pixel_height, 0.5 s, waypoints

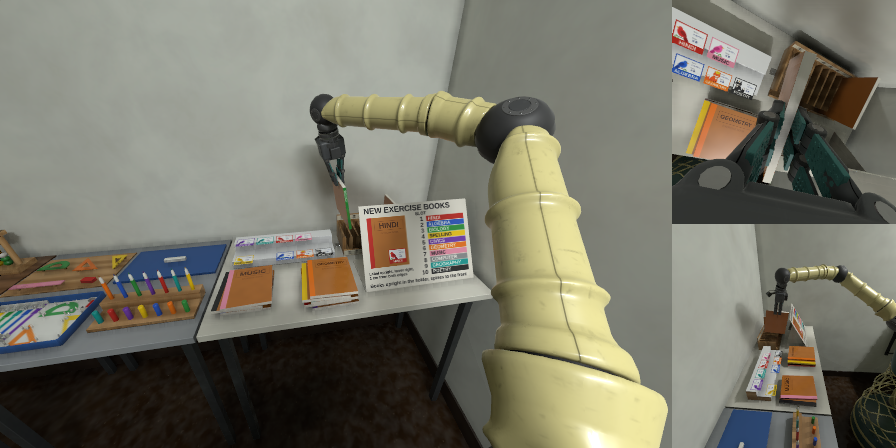R 4 257 835, 17 96 22, 94 -23 27, 11. Base. Head -29 28. Camera 607, 0 47 88, 100 0 0

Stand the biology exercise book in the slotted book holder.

R355165376489508514489 B500500500
